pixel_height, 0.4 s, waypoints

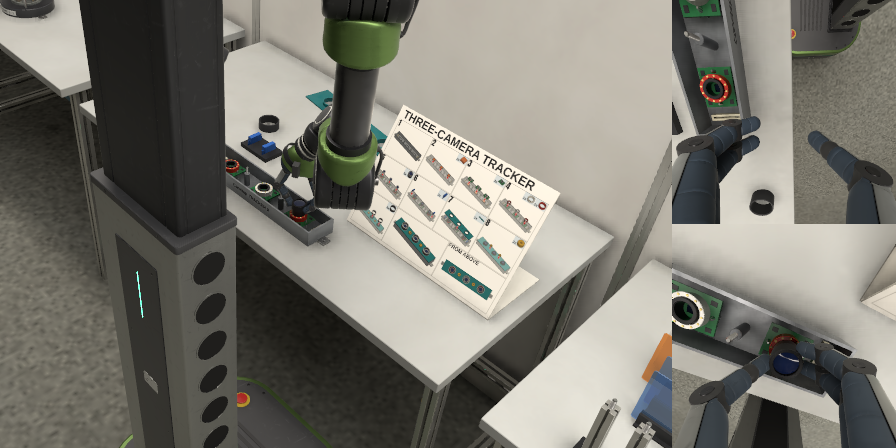R -4 1062 1365, 0 100 0, 96 0 -28, 26, tips 0 -21 145, 12 21 146, -12 22 146. L -285 1021 1503, 0 100 0, -80 0 -60, 52, tips 0 35 145, 12 -34 146, -12 -34 147. Base. Camera 1123, 5 63 77, 100 -8 0

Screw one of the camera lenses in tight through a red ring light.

R298203058500521499485t500514495i500491498m500488496 L183146101500500500501t500500500i500500500m500500500 B500500500
